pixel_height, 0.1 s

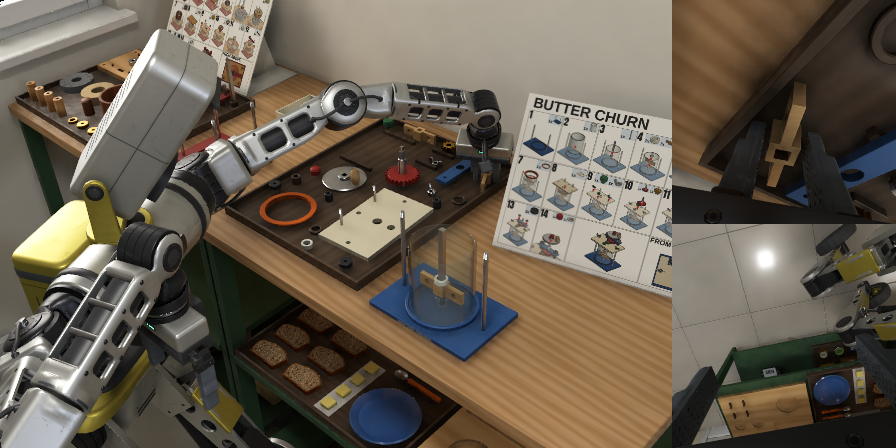R -260 763 747, 0 100 0, -71 0 70, 110. L 258 943 1477, 11 94 32, -94 0 33, 31. Base. Camera 970, -4 58 81, 100 7 0

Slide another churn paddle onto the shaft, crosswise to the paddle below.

R181375207 L485174026500500500469 B500500500
